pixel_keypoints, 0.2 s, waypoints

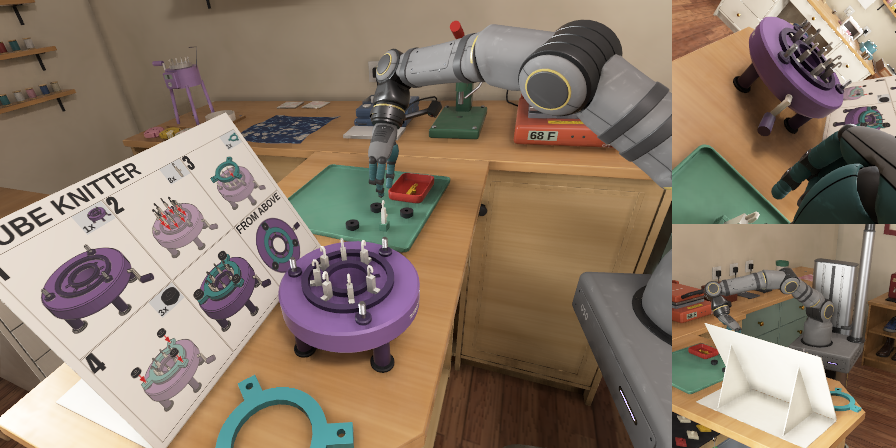R 94 -71 728, 11 85 52, -50 50 -71, 13, tips 13 21 105, 13 58 106, 5 36 62. Base. Camera 425, -11 -85 -52

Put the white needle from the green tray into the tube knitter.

R544356498550440502542453495t500500500i500500500m500500500 B500500500
